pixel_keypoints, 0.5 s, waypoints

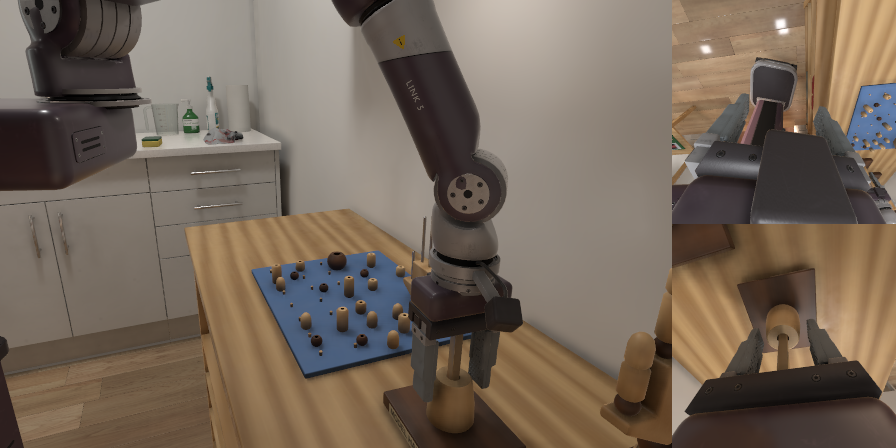R 131 175 505, -1 95 32, -95 9 -30, 62. L -470 -156 861, 0 95 31, 100 -3 7, 94. Base. Camera 394, 0 -95 -31

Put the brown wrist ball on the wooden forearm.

R628482462648630466584648464 L245280500287377500226378500 B500500500
